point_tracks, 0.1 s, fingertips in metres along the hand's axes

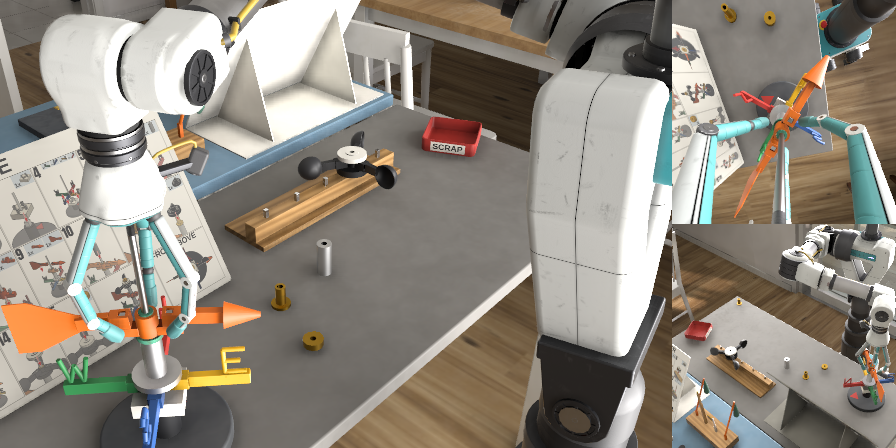R -204 103 805, 0 84 55, 9 55 -83, 52, tips 0 -33 200, 28 16 199, -28 16 200. Base. Camera 1462, 0 -83 -55
0: (128.3, 226.1, 0.739)
1: (149.6, 297.7, 0.835)
2: (141.5, 341.4, 0.775)
3 thumb: (0.000, -0.033, 0.200)
4 index: (0.028, 0.016, 0.199)
5 middle: (-0.028, 0.016, 0.200)
base: (0.000, 0.000, 0.000)

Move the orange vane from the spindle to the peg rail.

0: (128.9, 228.1, 0.741)
1: (149.8, 299.4, 0.837)
2: (141.7, 342.9, 0.777)
3 thumb: (0.000, -0.032, 0.200)
